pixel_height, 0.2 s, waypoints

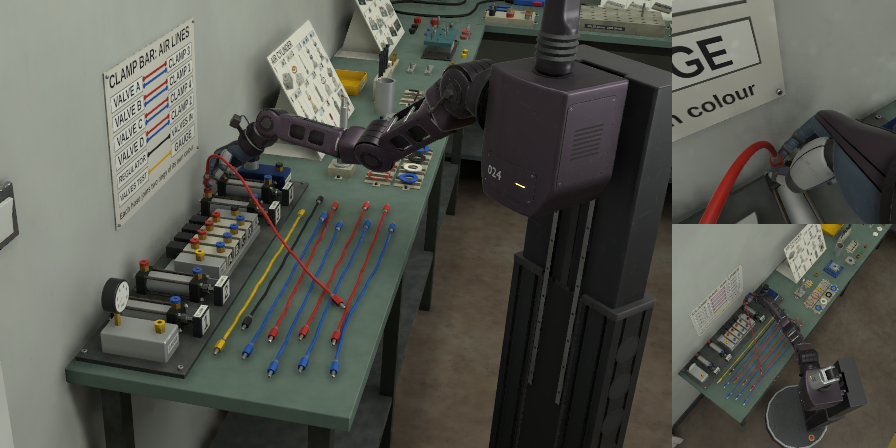R -257 833 1867, -49 72 -49, -51 22 83, 1, tips 12 30 104, 14 50 105, 6 37 53, -8 34 48, -17 32 45. Base. Camera 924, 1 45 89, 100 -3 0

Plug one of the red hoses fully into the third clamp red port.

R208182086500500499499t501518494i502483493m500500500r500500500l500500500 B500500500
